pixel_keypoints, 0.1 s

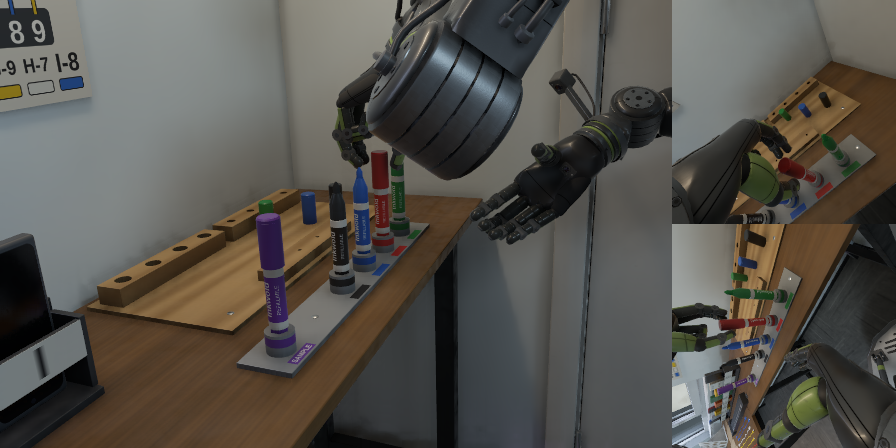R 212 -47 765, -68 19 -71, -44 67 60, 96, tips 15 -12 123, 21 106 124, 4 106 125, -13 107 122, -28 104 102. L 55 -87 821, 7 94 34, 85 12 -52, 37, tips 15 -21 125, 24 -73 125, 6 -72 125, -10 -41 63, -22 -40 58. Camera 1045, -6 -95 -30

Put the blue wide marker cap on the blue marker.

Rt500500500 L536260500557402501523397499t500500500i500500500m500500500r500500502l500500501
